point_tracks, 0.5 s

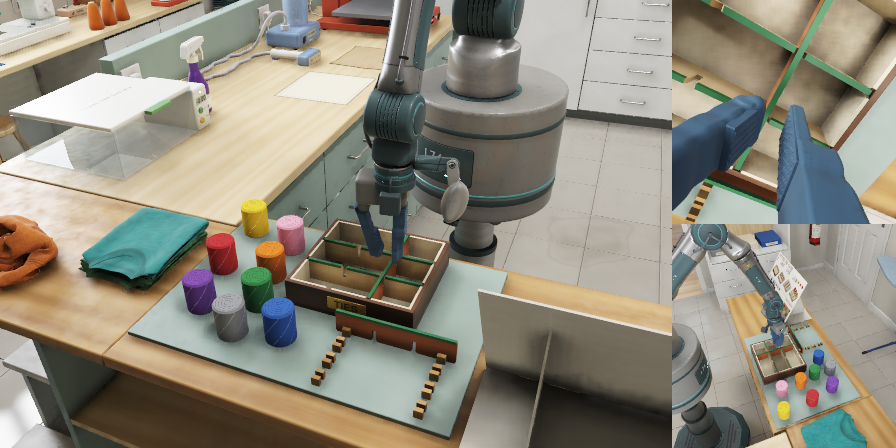R 97 48 1046, 3 85 53, 97 9 -21, 16. Base. Camera 703, -4 -84 -53
0: (392.6, 189.6, 0.982)
1: (381.1, 249.9, 1.049)
2: (402.0, 252.0, 1.042)
base: (0.000, 0.000, 0.000)

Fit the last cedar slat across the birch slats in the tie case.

0: (394.4, 207.8, 0.932)
1: (383.2, 273.7, 0.991)
2: (403.2, 267.9, 1.002)
